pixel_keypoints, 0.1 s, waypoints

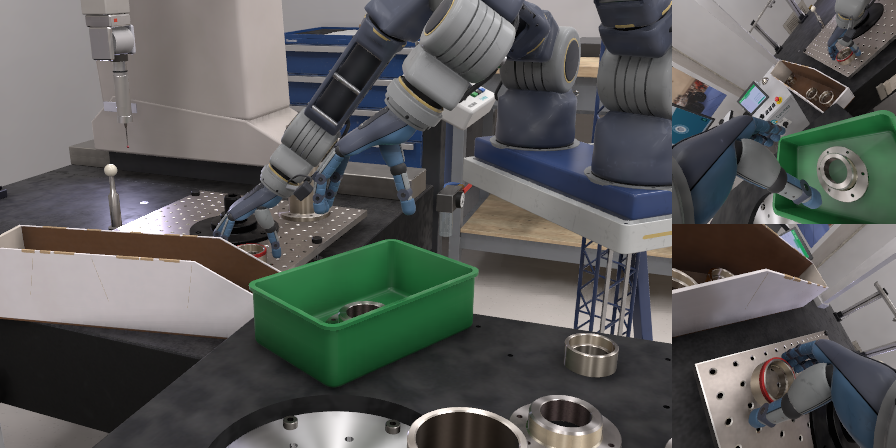R -143 47 1226, 1 95 31, -100 2 -1, 74, tips 13 -4 104, 18 83 105, 3 82 105, -11 83 102. L 35 -24 851, 1 95 32, 97 7 -23, 81, tips 13 8 104, 18 -87 105, 3 -87 106, -11 -88 102. Camera 481, -1 -95 -32

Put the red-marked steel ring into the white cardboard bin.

R409436499440540500387542500t500505500i500495500m500495500r500496500 L530310501t500500501i500499500m500499500r500500500
